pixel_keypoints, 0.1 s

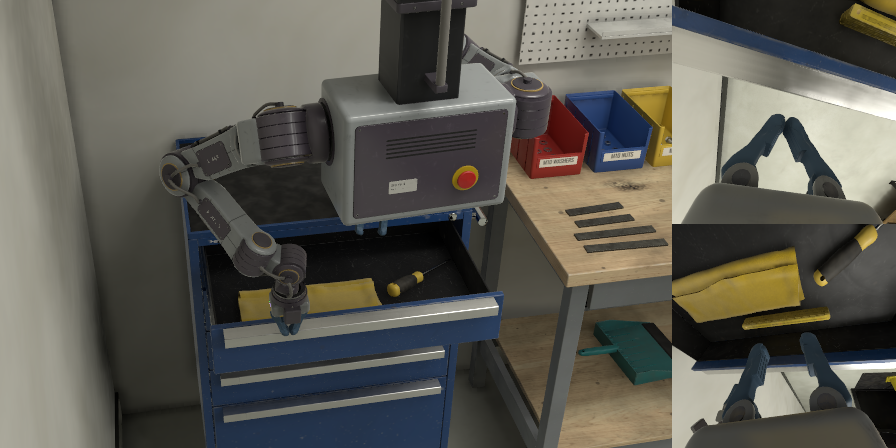R 78 10 2113, -10 95 29, 97 3 26, 36. L -93 208 1898, -4 74 67, 98 -11 17, 0. Base. Camera 1363, 1 -83 -55

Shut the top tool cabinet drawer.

R541420497523497497547498497 L459630508463685510451687509 B500500500
